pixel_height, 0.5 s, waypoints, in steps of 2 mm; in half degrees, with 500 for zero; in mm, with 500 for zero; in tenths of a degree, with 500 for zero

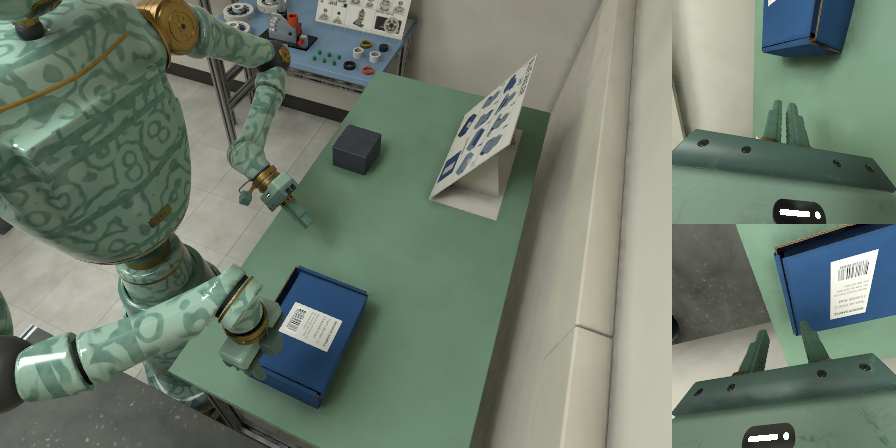R -125 754 297, 12 99 -5, 43 0 90, 44. L -76 817 660, 67 52 -53, -41 86 31, 8. Base. Camera 1726, 0 78 62, 100 1 0

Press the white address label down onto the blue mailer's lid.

R327356462487499472500 L271269431503483504501 B500500500
